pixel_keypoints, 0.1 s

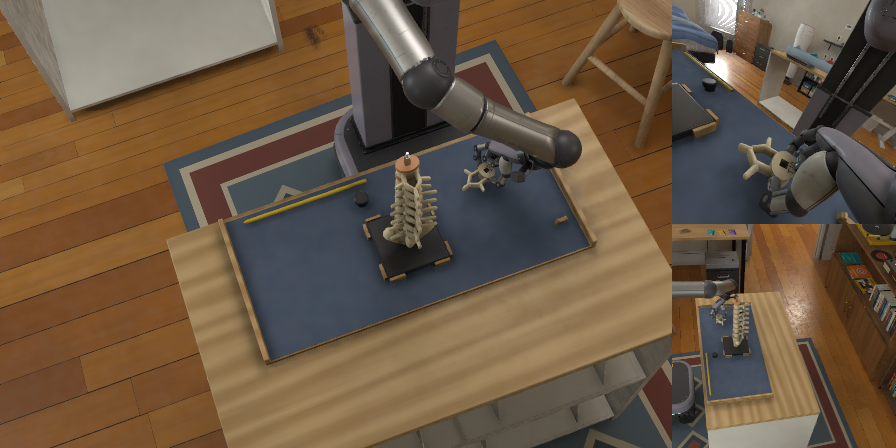R 301 -100 1847, -32 61 73, -53 -75 40, 19, tips 14 18 91, 14 62 91, 5 36 55, -8 34 50. Base. Camera 2475, -7 -43 -90

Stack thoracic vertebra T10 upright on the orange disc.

R669337467643404471636390468t500511496i502488496m500500499r500501498 B500500500
